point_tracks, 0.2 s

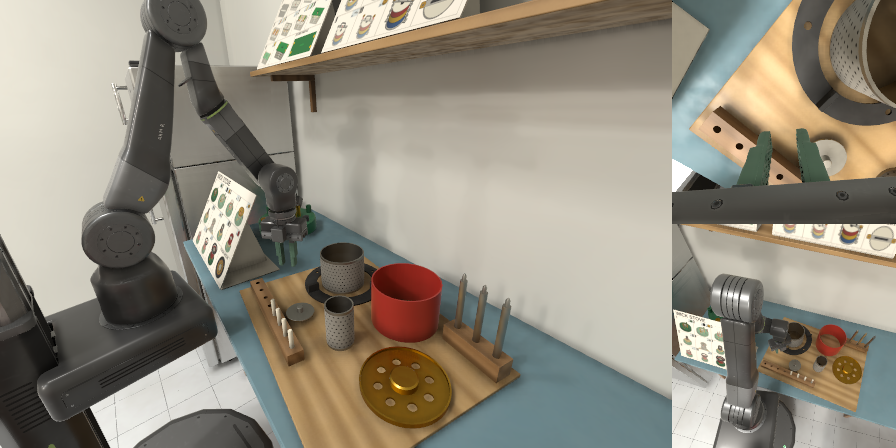R -131 100 836, 4 92 39, 97 6 -24, 24. Base. Camera 520, -4 -92 -39
0: (282.3, 218.8, 0.789)
1: (279.5, 258.9, 0.841)
2: (294.5, 260.3, 0.830)
base: (0.000, 0.000, 0.000)

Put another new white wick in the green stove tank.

0: (275.4, 226.4, 0.740)
1: (272.9, 268.6, 0.791)
2: (288.7, 270.3, 0.781)
